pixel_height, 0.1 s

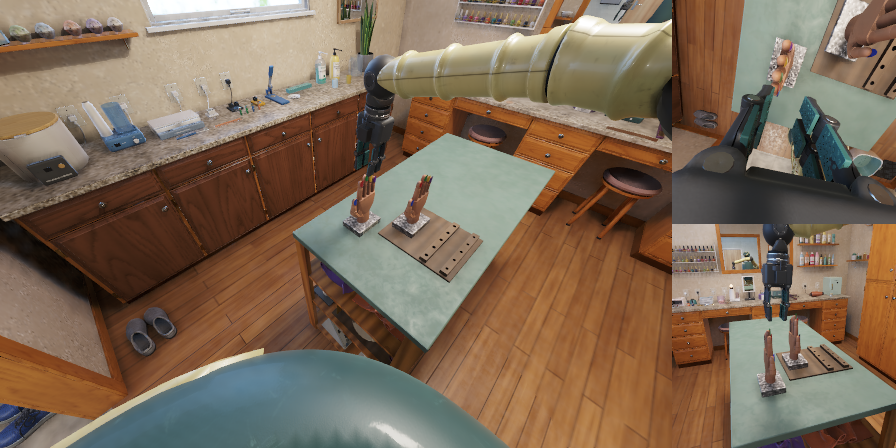R 94 396 632, -5 100 6, 70 8 -71, 34. Base. Camera 686, 0 72 70, 100 0 0

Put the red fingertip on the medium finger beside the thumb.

R383159311500500500500 B500500500
